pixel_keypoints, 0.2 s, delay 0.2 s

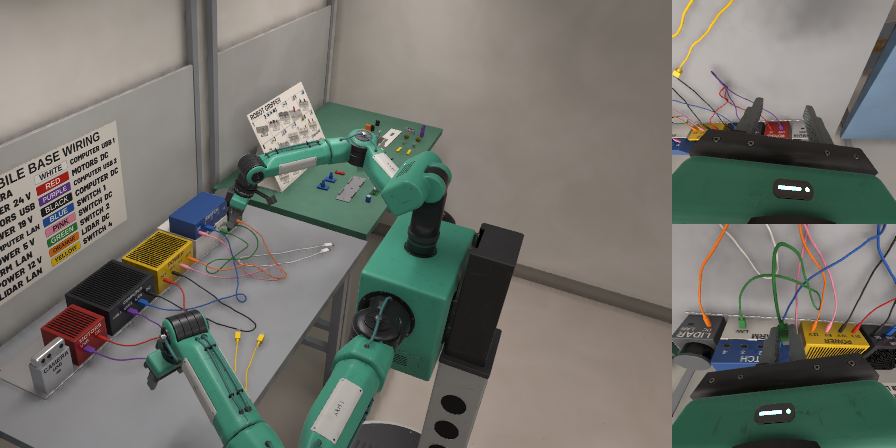R -328 -5 1870, -38 77 52, -10 52 -85, 14. L -372 332 1299, -38 60 71, -68 34 -65, 60. Base. Camera 1178, 9 -84 -53

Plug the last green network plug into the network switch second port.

R400457525392495525389500532 L341688500 B500500500
